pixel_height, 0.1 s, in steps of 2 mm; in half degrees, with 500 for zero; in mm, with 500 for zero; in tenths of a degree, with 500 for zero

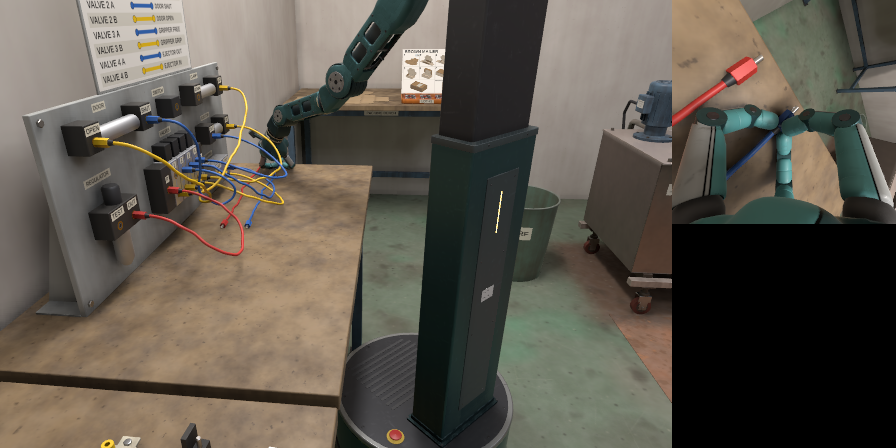R -200 481 1560, 9 75 65, 91 -33 25, 9, tips 0 -16 136, 6 3 130, -13 8 135. Base. Camera 1290, -1 42 91, 100 2 0

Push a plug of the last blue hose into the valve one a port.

R280161409500500500491t500507495i500500500m508495494 B500500500
